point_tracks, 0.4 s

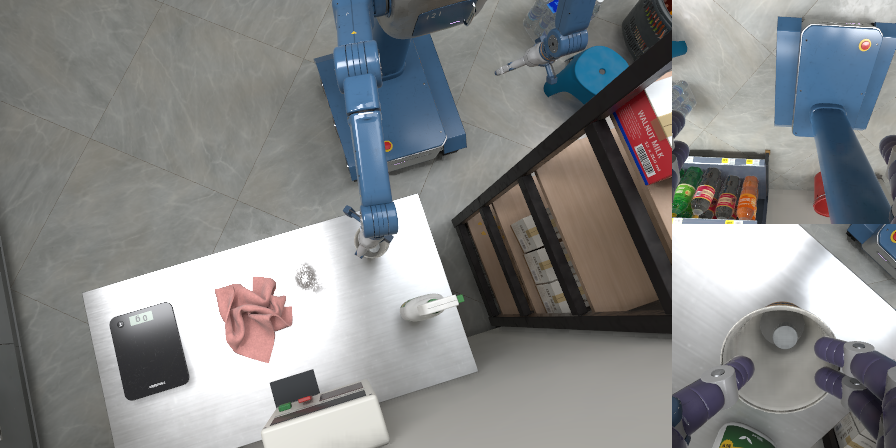R 87 33 1281, 0 18 98, 55 -82 15, 40, tips 0 -29 145, 12 28 147, -12 29 147. L 534 -452 1467, -7 -6 100, -96 29 -5, 126, tips 0 75 145, 12 -74 147, -12 -74 147. Camera 1396, 0 -18 -98
0: (373.7, 228.2, 1.163)
1: (363.7, 246.6, 1.276)
2: (376.7, 226.4, 1.285)
3: (0.000, -0.029, 0.145)
4: (0.012, 0.028, 0.147)
5: (-0.012, 0.029, 0.147)
10: (543.4, 52.1, 1.347)
11: (499.3, 70.7, 1.463)
12: (547.6, 56.8, 1.471)
13: (0.000, 0.075, 0.145)
14: (0.012, -0.074, 0.147)
15: (-0.012, -0.074, 0.147)

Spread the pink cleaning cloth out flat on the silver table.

0: (344.8, 231.3, 1.145)
1: (340.0, 249.1, 1.257)
2: (349.7, 240.1, 1.263)
3: (0.000, -0.016, 0.145)
4: (0.012, 0.014, 0.147)
5: (-0.012, 0.014, 0.147)
10: (543.5, 52.2, 1.348)
11: (499.3, 70.7, 1.463)
12: (547.6, 56.8, 1.471)
